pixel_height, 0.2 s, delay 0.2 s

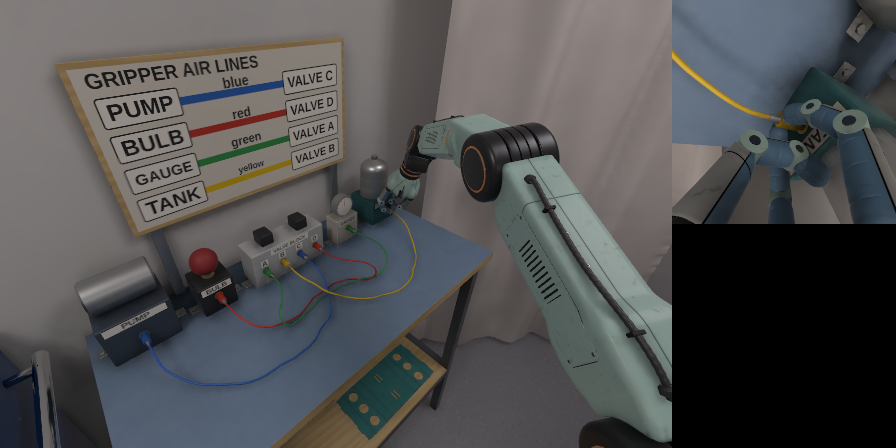R 154 512 842, -24 93 27, -61 -36 71, 19, tips 0 28 101, 12 1 141, -12 1 142. Base. Camera 564, -2 55 83, 100 3 0

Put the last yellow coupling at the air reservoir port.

R390209052500500500515i511508502m489509502 B500500500
